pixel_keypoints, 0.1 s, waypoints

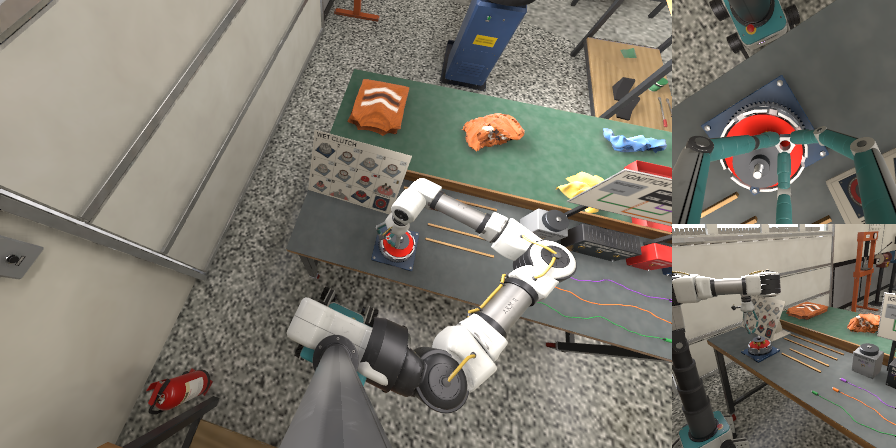R 212 57 1031, -1 38 93, -21 -91 37, 14, tips 0 -12 198, 12 7 199, -12 7 199. Base. Camera 1120, 0 -37 -93

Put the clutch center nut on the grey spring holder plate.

R573501499566520502564514497t500512496i482490493m518490493 B500499500
